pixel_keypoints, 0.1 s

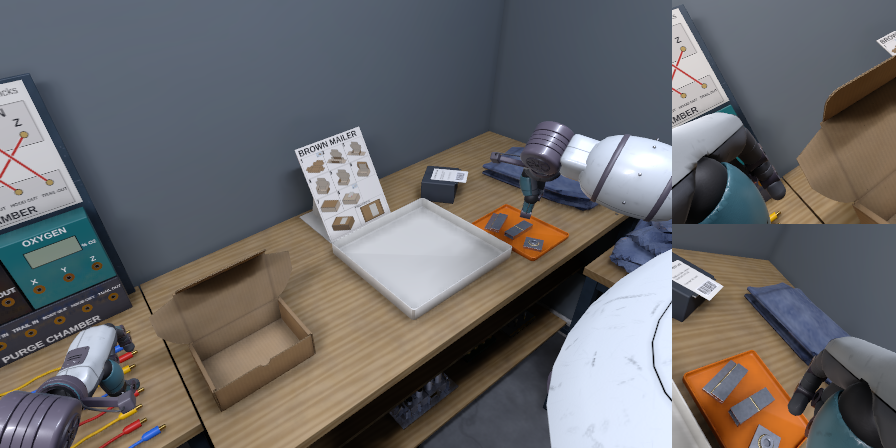R 491 -41 1101, 9 82 56, 47 -53 70, 34, tips 23 20 138, 23 96 140, 9 54 93. L -376 255 780, 7 47 88, 34 82 -46, 30, tips 21 -23 153, 22 -93 154, 9 -54 93. Base. Camera 808, -9 -81 -57

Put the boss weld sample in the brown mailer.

R703427536694496532698478535t500500500i500500500m500500500 L256687500295726502292690499t500501500i500500500m500500500
